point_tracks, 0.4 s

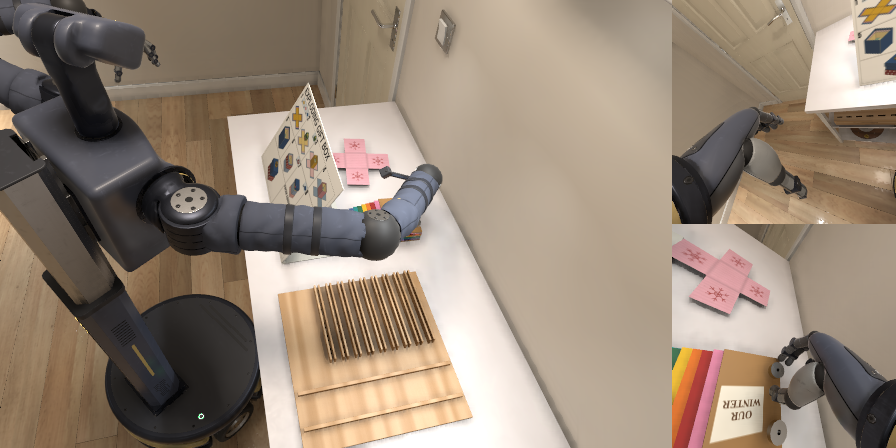R 217 -67 1286, -6 63 78, 25 -75 62, 40, tips 15 19 124, 23 74 125, 7 75 125, -10 41 64, -22 40 58. L -545 -423 1222, -6 63 78, -66 56 -50, 96, tips 15 12 123, 21 -106 124, 4 -106 125, -13 -107 122, -28 -104 102. Base. Camera 1002, 6 -63 -78
0: (419.0, 169.8, 1.192)
1: (408.9, 207.3, 1.267)
2: (411.8, 192.4, 1.304)
3: (0.015, 0.019, 0.124)
4: (0.023, 0.074, 0.125)
5: (0.007, 0.075, 0.125)
6: (-0.010, 0.041, 0.064)
7: (-0.022, 0.040, 0.058)
10: (122.7, 26.4, 1.129)
11: (116.9, 77.1, 1.193)
12: (154.5, 60.9, 1.251)
13: (0.015, 0.012, 0.123)
14: (0.021, -0.106, 0.124)
15: (0.004, -0.106, 0.125)
16: (-0.013, -0.107, 0.122)
17: (-0.028, -0.104, 0.102)
base: (0.000, 0.000, 0.000)

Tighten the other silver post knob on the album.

0: (418.9, 169.0, 1.191)
1: (405.7, 205.5, 1.267)
2: (414.8, 192.8, 1.300)
3: (0.015, 0.020, 0.124)
4: (0.023, 0.075, 0.126)
5: (0.006, 0.075, 0.125)
6: (-0.010, 0.040, 0.066)
7: (-0.022, 0.040, 0.059)
10: (122.5, 26.4, 1.129)
11: (116.8, 77.1, 1.193)
12: (154.3, 60.9, 1.251)
